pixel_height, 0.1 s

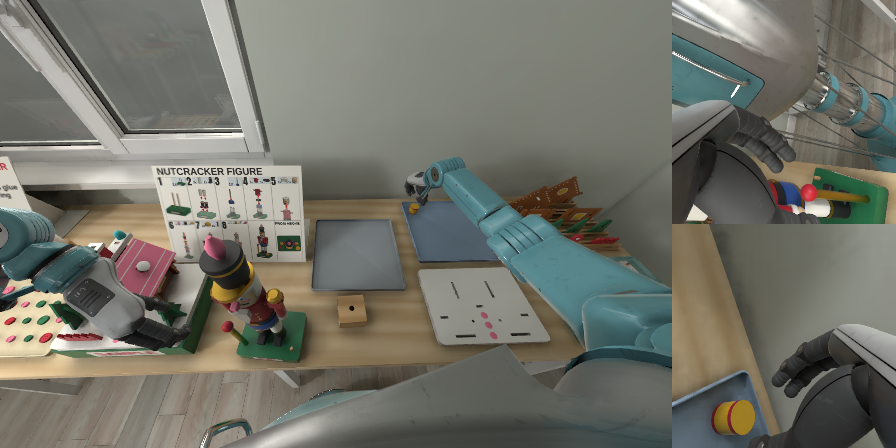R 295 541 615, 29 95 13, -42 1 91, 48, tips 15 15 125, 24 78 126, 7 79 125. L -281 392 133, 23 95 22, -77 4 63, 50, tips 15 -14 124, 24 -79 125, 7 -79 125. Base. Head -16 48. Camera 623, 0 74 67, 100 0 0

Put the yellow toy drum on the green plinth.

R415199065502502498501t500500500i500500500 L170319232500500500501t500501500i500500500
